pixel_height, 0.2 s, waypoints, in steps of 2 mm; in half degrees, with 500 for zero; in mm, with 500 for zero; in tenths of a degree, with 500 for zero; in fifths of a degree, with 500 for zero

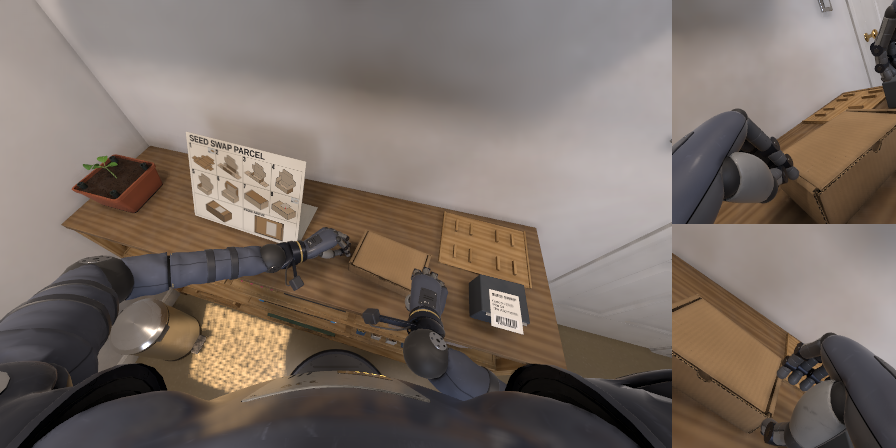R 197 597 200, 12 94 30, 36 -33 87, 46, tips 15 16 124, 21 76 125, 4 78 125, -12 77 122, -27 82 110. L 32 630 324, 64 77 9, -62 58 -53, 0, tips 11 -51 121, 20 -45 123, 1 -54 126, -13 -51 121, -28 -53 109. Base. Head 0 56. Camera 1549, 0 83 56, 100 0 0

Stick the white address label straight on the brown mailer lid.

R424296478513498495492t500504500i500497500m500495500r500497500l500509499 L346250461500501501500t508476486i499513493m504512494r500500500l500500500 B500500500
